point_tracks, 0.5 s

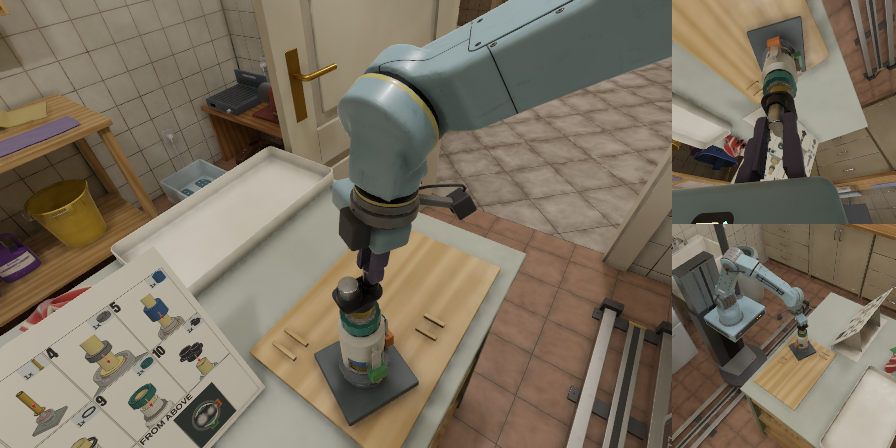R 45 55 417, -4 77 63, 45 58 -68, 16. Camera 603, -9 -73 -68
0: (385.7, 183.8, 0.341)
1: (365.0, 259.0, 0.429)
2: (380.9, 279.2, 0.405)

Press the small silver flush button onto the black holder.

0: (385.5, 187.7, 0.342)
1: (368.3, 266.1, 0.425)
2: (377.0, 277.4, 0.412)
